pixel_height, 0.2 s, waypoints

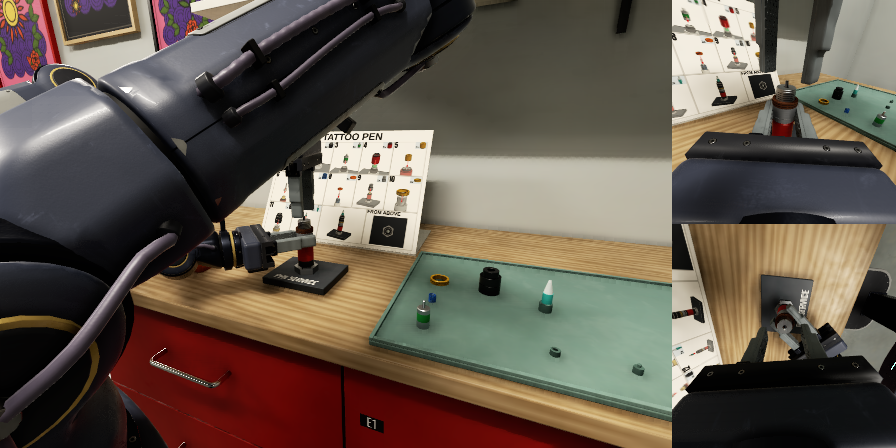R -64 147 607, 0 100 0, -25 0 -97, 47. L -62 206 606, 92 0 39, 39 0 -92, 29. Base. Camera 288, -1 29 96, 100 3 0

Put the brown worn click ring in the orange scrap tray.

R303218120500500500500 L305237083500500500472 B500500500
